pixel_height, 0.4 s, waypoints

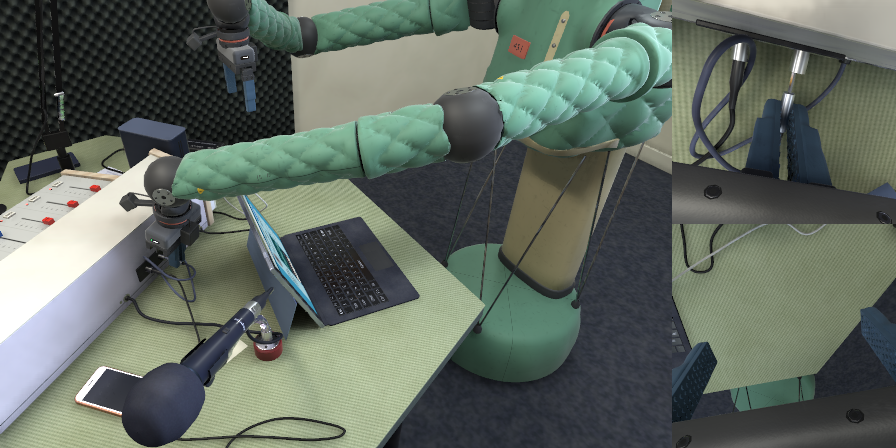R -219 464 1083, 0 100 0, -50 0 87, 110. L -321 667 749, -17 98 14, 38 -6 92, 7. Camera 725, 0 61 79, 100 0 0

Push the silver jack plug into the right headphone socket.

R240095261500500500500 L176256059503500500493
